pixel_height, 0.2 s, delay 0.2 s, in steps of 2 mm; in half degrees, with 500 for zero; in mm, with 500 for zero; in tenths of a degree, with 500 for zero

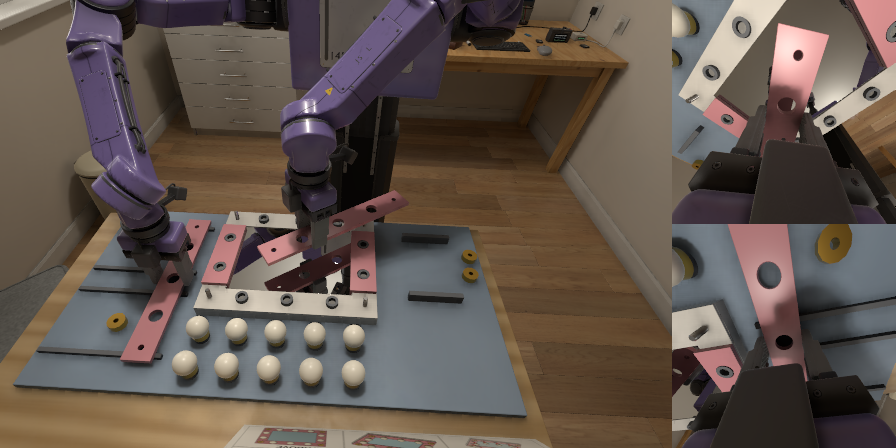R -293 543 410, 0 100 0, -100 0 5, 47. L -33 476 467, 0 100 0, -53 0 84, 47. Base. Camera 1398, 2 70 72, 100 -3 0

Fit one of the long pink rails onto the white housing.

R171275427500500500483 L274202459501556500483 B500500500
